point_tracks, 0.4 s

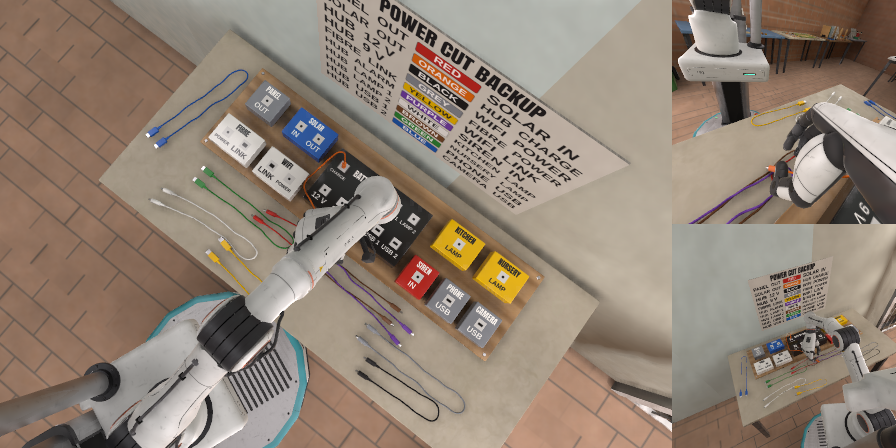R -47 98 1209, -1 53 84, -100 -5 2, 11, tips 24 44 154, 25 90 156, 9 62 105, -14 57 94, -30 55 84. Base. Camera 1277, 0 -15 -99
0: (315.5, 237.3, 1.108)
1: (322.7, 261.2, 1.209)
2: (310.6, 260.7, 1.209)
3: (0.024, 0.044, 0.154)
4: (0.025, 0.090, 0.156)
5: (0.009, 0.062, 0.105)
6: (-0.014, 0.057, 0.094)
7: (-0.030, 0.055, 0.084)
base: (0.000, 0.000, 0.000)

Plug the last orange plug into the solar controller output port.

0: (316.2, 237.6, 1.111)
1: (322.8, 262.2, 1.211)
2: (310.6, 261.6, 1.211)
3: (0.024, 0.043, 0.155)
4: (0.024, 0.090, 0.156)
